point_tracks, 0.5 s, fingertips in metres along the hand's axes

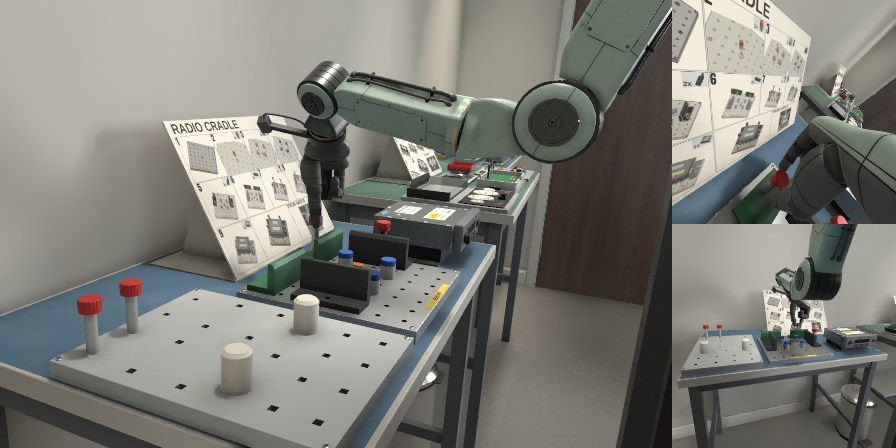R -37 -17 1022, -4 97 26, 7 -26 96, 14, tips 17 33 148, 21 78 150, 8 54 84, -13 51 74. Base. Camera 1157, 5 -97 -24
0: (317.3, 149.8, 0.991)
1: (314.0, 216.0, 1.006)
2: (315.9, 211.6, 1.039)
3 thumb: (0.017, 0.033, 0.148)
4 index: (0.021, 0.078, 0.150)
5 middle: (0.008, 0.054, 0.084)
6 ring: (-0.013, 0.051, 0.074)
base: (0.000, 0.000, 0.000)

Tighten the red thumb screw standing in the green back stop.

0: (317.4, 149.9, 0.991)
1: (314.6, 215.2, 1.013)
2: (315.7, 212.7, 1.032)
3 thumb: (0.003, 0.045, 0.149)
4 index: (0.037, 0.067, 0.149)
5 middle: (0.008, 0.054, 0.083)
6 ring: (-0.013, 0.051, 0.073)
